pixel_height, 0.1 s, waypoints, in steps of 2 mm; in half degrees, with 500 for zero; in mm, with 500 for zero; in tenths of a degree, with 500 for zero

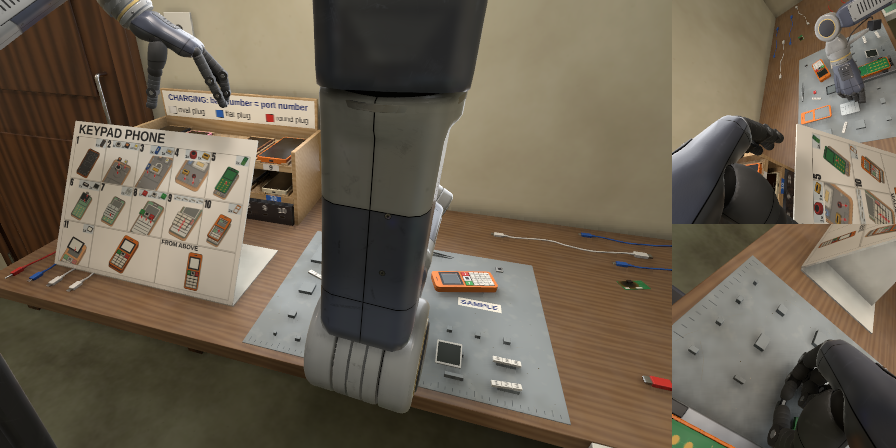R 45 470 524, 13 99 -4, -95 14 29, 0, tips 18 34 106, 19 56 107, 6 43 69, -10 40 61, -21 39 55. L -254 142 675, 0 100 0, -99 0 -14, 96, tips 15 12 123, 21 -106 124, 4 -106 125, -13 -107 122, -28 -104 102. Base. Camera 1294, 0 49 87, 100 -1 0

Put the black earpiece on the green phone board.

R360300420501500501500t500505498i500498499m500500498r500500498l501500499 L187100576500499501500 B500501500
